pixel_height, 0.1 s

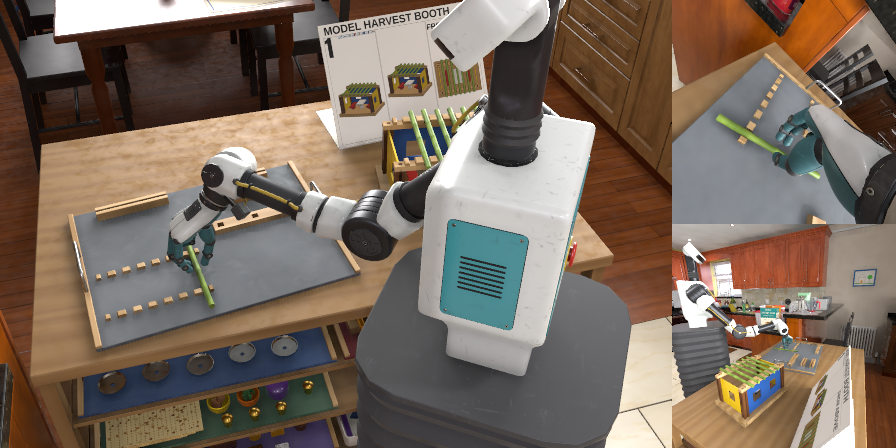R -300 1038 1136, 0 100 0, -93 0 -37, 17, tips 15 31 124, 24 63 125, 6 63 126, -10 40 66, -21 39 60. Base. Camera 1076, -1 64 77, 100 2 0

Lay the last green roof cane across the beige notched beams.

R195263033t500500500i500500500m500500500r500500499l500500500 B500500500
